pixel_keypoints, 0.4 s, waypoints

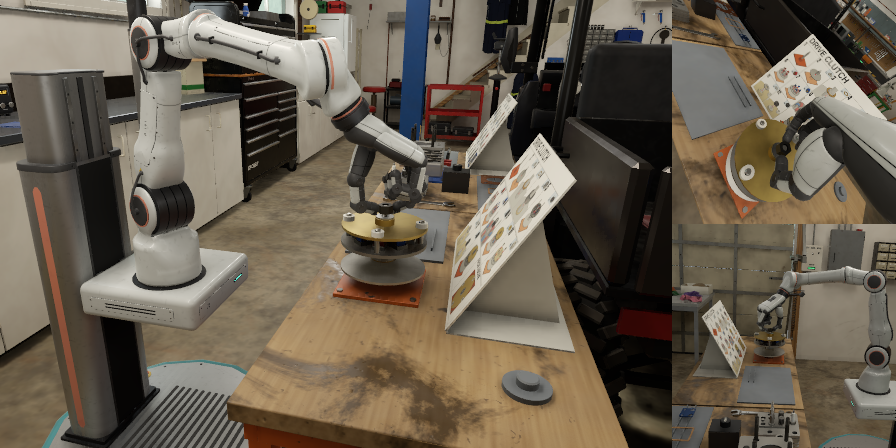R 92 -16 902, -1 94 33, 96 -9 28, 14, tips 24 41 154, 27 90 156, 9 63 99, -14 59 88, -31 58 79. Base. Camera 419, 1 -94 -33

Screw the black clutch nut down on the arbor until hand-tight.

R552389500544486502555485498t485509500i514492500m500500500r500500500l501500499 B500500500
